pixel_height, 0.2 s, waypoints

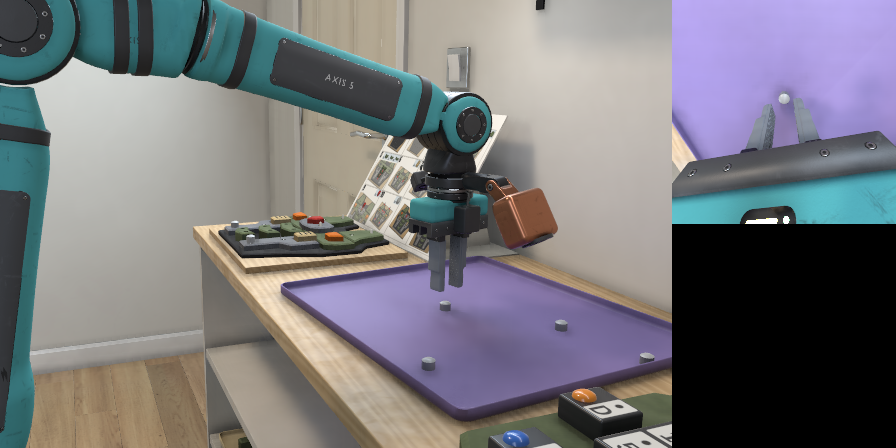R 159 284 958, 0 100 0, 81 0 59, 26. Base. Camera 333, 0 21 98, 100 0 0

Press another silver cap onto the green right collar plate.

R445283044500499500500 B500500500
